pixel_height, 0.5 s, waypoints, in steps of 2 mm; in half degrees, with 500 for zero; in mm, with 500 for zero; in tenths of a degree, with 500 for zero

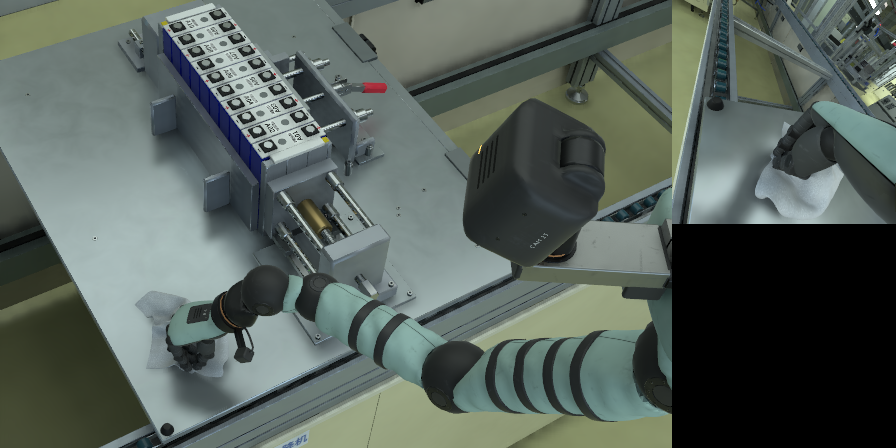R -109 1453 895, -1 100 0, -100 -1 9, 0, tips 15 37 125, 21 51 126, 5 49 126, -11 47 122, -28 48 109. Base. Camera 2330, 7 77 64, 100 -9 0

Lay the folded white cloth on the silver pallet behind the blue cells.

R193352454486510505500t501513495i499492497m500496499r500501500l500500500
